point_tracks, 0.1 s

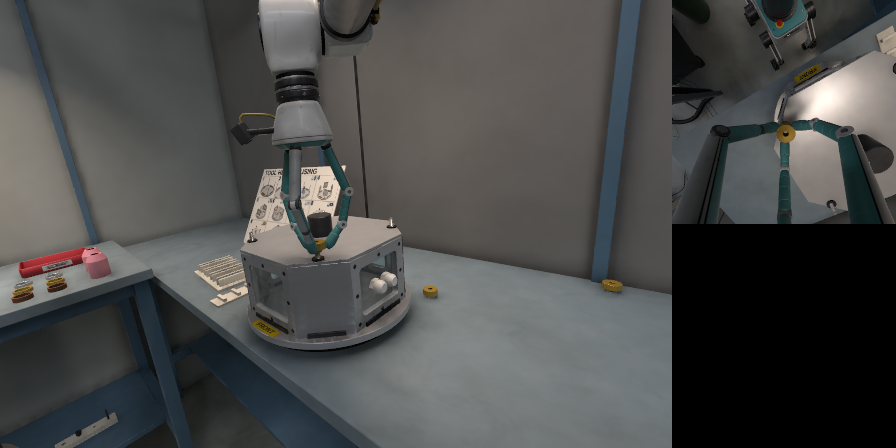R -31 30 470, 10 97 24, 24 -26 94, 23, tips 0 -15 198, 16 10 199, -16 11 199. Base. Camera 328, -10 -96 -25
0: (305.0, 163.3, 0.441)
1: (310.2, 247.3, 0.450)
2: (318.7, 238.4, 0.490)
3: (0.000, -0.015, 0.198)
4: (0.016, 0.010, 0.199)
5: (-0.016, 0.011, 0.199)
base: (0.000, 0.000, 0.000)

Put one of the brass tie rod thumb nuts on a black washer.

0: (305.3, 167.0, 0.442)
1: (311.2, 249.0, 0.458)
2: (318.1, 243.1, 0.483)
3: (0.000, 0.002, 0.193)
4: (-0.015, -0.003, 0.186)
5: (0.014, -0.004, 0.186)
